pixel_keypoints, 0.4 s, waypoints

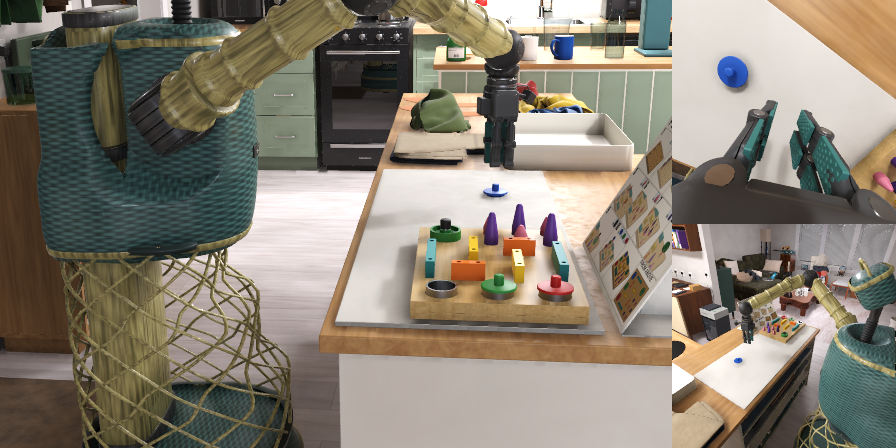R 353 -147 1908, 1 96 29, 14 29 -95, 30. Base. Camera 562, -2 -95 -30

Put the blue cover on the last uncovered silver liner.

R661325551656399550663407551 B500500500
